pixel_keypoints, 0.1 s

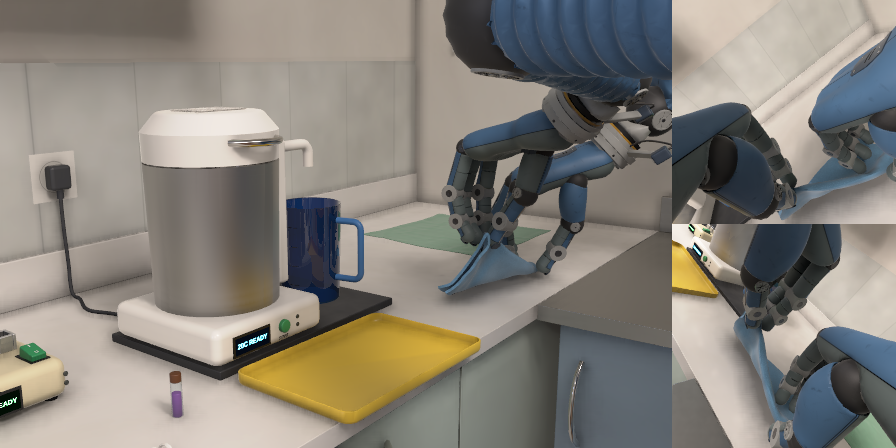R 336 57 1294, -15 94 29, -97 -19 13, 28, tips 27 47 198, 37 101 199, 7 102 199, -22 103 194. L 242 9 1177, -19 93 31, 69 35 -63, 0, tips 27 -64 199, 37 -88 201, 7 -83 201, -22 -81 194. Camera 371, -1 -98 -21

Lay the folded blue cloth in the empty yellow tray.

R705458502704562502674552503t500500500i501501501r500501500 L669400500655511500644505500t502473490i499516494m501510495r500500500
